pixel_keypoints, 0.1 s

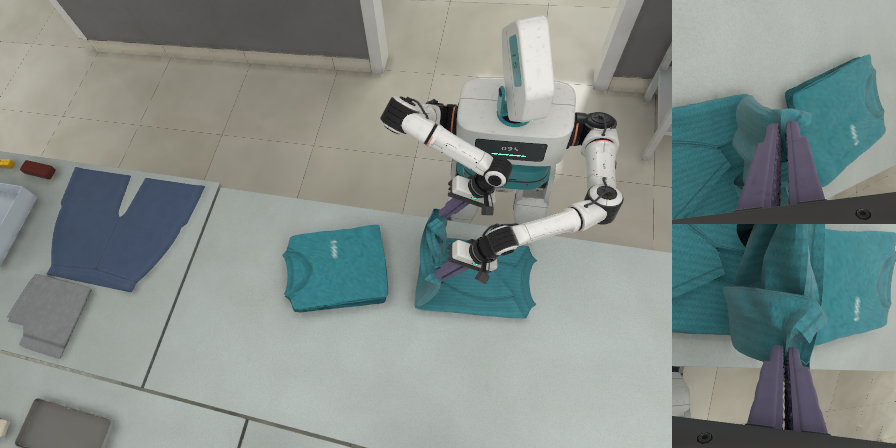R 329 -32 1615, -38 40 83, -92 -28 -28, 3. L 303 145 1532, -43 40 81, -90 -30 -32, 7. Base. Camera 2540, -18 -44 -88

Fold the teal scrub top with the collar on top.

R628455501607482501602480502 L626551502596569501605575503 B500500504
